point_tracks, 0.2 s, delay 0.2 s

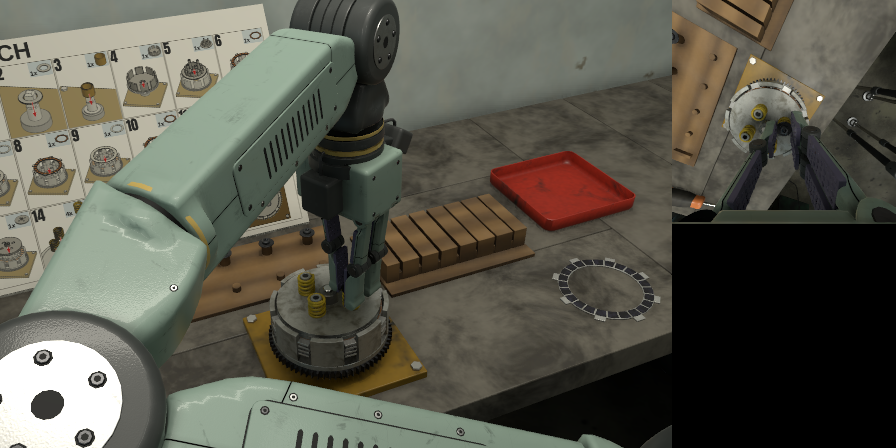R 15 54 675, 3 82 56, 76 35 -54, 17. Base. Camera 538, -3 -82 -57
0: (347.2, 172.9, 0.607)
1: (335.4, 270.4, 0.685)
2: (364.2, 284.9, 0.665)
base: (0.000, 0.000, 0.000)

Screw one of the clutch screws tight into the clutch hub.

0: (347.1, 173.0, 0.607)
1: (329.3, 266.7, 0.690)
2: (369.8, 287.7, 0.661)
